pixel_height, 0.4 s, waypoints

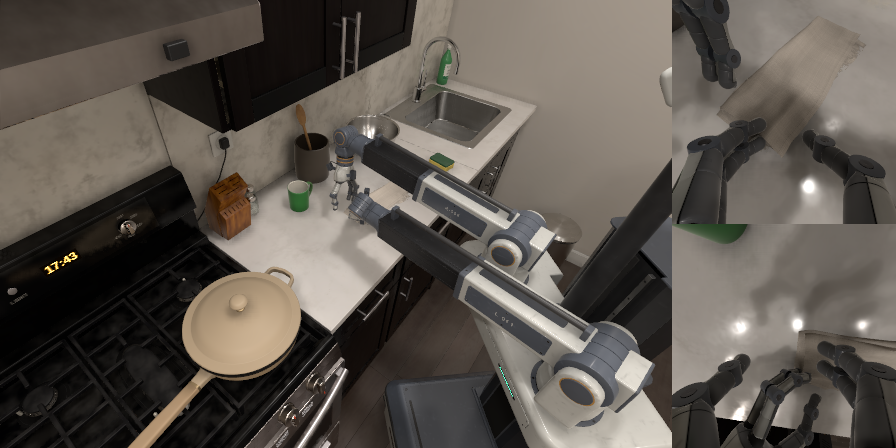R 47 885 1036, 0 97 -23, 64 18 75, 73, tips 0 -46 146, 12 44 147, -12 44 147. L 130 925 999, 15 76 63, 97 0 -23, 39, tips 0 29 145, 12 -27 147, -12 -28 148. Camera 952, 2 69 72, 100 -2 0

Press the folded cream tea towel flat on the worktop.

R343195080500500500499t500500500i500500500m500501500 L361214046500500500499t500500500i500500500m500501499
